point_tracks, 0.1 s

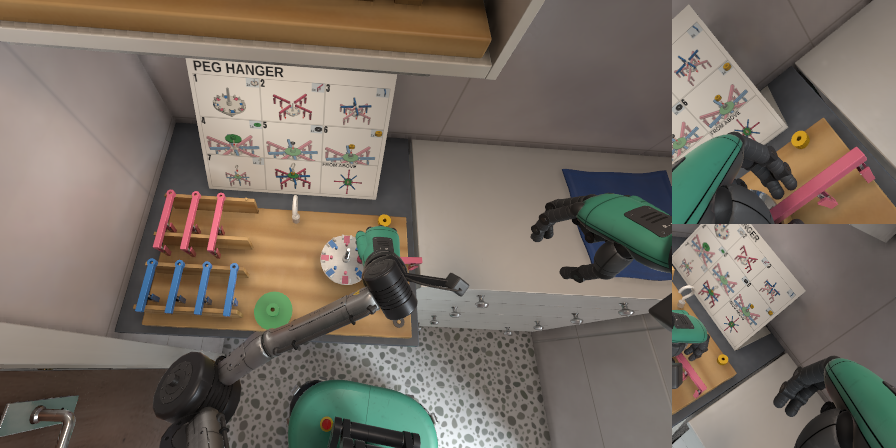R 292 37 438, -5 41 91, -33 -87 37, 40, tips 15 19 124, 23 74 125, 7 74 125, -10 41 66, -22 39 60. L 90 71 667, -3 40 92, -6 91 -40, 25, tips 14 -26 124, 24 -67 125, 6 -67 125, -10 -41 64, -21 -39 59. Base. Camera 747, 6 -40 -92
0: (635.6, 210.4, 0.328)
1: (569.5, 271.6, 0.427)
2: (543.1, 230.7, 0.449)
3: (0.015, 0.019, 0.124)
4: (0.023, 0.074, 0.125)
5: (0.007, 0.074, 0.125)
6: (-0.010, 0.041, 0.066)
7: (-0.022, 0.039, 0.060)
10: (390.1, 236.9, 0.557)
11: (379.4, 269.3, 0.658)
12: (379.5, 247.7, 0.676)
13: (0.014, -0.026, 0.124)
14: (0.024, -0.067, 0.125)
15: (0.006, -0.067, 0.125)
16: (-0.010, -0.041, 0.064)
17: (-0.021, -0.039, 0.059)
base: (0.000, 0.000, 0.000)

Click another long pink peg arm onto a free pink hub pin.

0: (635.6, 210.4, 0.328)
1: (569.4, 271.5, 0.427)
2: (543.2, 230.8, 0.449)
4: (0.024, 0.074, 0.126)
10: (390.9, 235.4, 0.551)
11: (380.0, 268.3, 0.652)
12: (380.1, 246.6, 0.670)
13: (0.014, -0.027, 0.124)
16: (-0.010, -0.041, 0.066)
